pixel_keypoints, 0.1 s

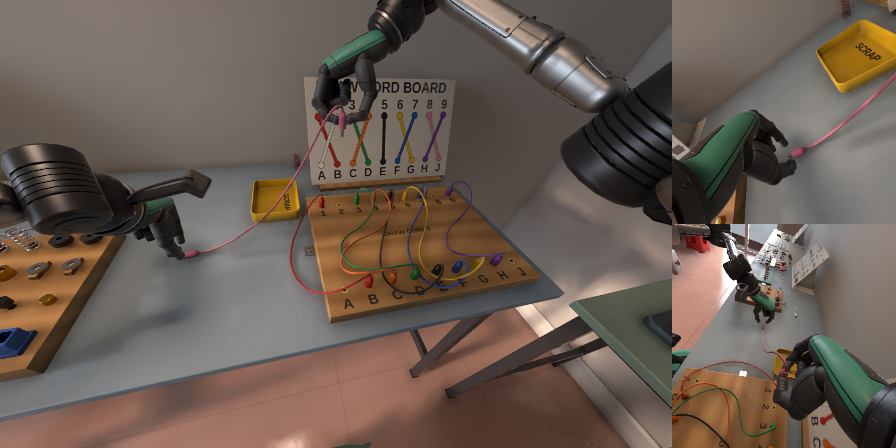R 8 -165 380, -6 90 43, -100 -7 0, 2, tips 18 33 107, 18 56 109, 7 45 63, -10 43 56, -22 42 51. L -287 39 409, -6 72 69, 40 65 -65, 12, tips 15 -27 124, 15 -66 125, 7 -43 74, -10 -40 66, -21 -39 60. Base. Camera 1164, 6 -73 -69

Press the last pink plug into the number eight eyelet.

R509221500509354500499353500t499507496i502490494m500500500r500499500l500500500 L315464543347549533349527540t500500500i500500500m499500499r500500500l500500500 B500500500
